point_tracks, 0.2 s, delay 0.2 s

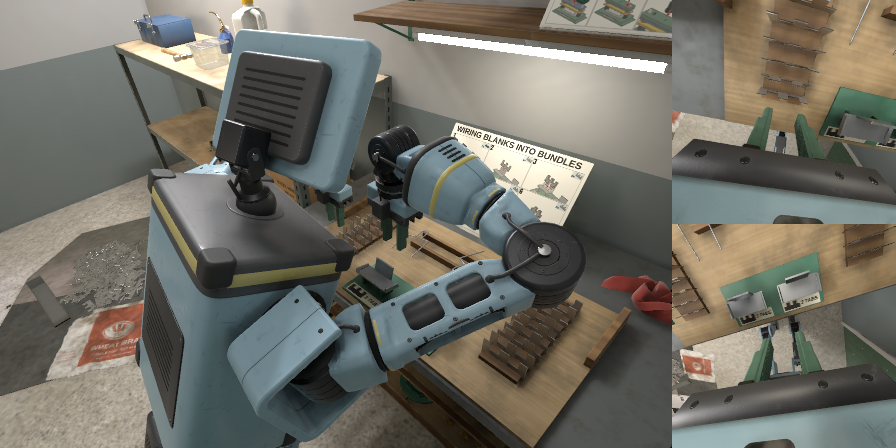R 123 32 829, 9 80 60, 59 44 -68, 32. L 0 -14 1127, 9 80 59, 64 41 -65, 32. Base. Camera 800, -10 -80 -60
0: (393.1, 189.7, 0.757)
1: (385.1, 232.5, 0.847)
2: (402.1, 244.1, 0.811)
10: (330.8, 181.8, 1.056)
11: (340.9, 221.8, 1.110)
12: (329.2, 214.4, 1.144)
base: (0.000, 0.000, 0.000)

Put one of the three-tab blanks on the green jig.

0: (432.5, 220.8, 0.742)
1: (420.2, 261.2, 0.831)
2: (439.6, 273.9, 0.796)
10: (330.5, 186.3, 1.064)
11: (340.5, 225.8, 1.118)
12: (328.9, 218.3, 1.152)
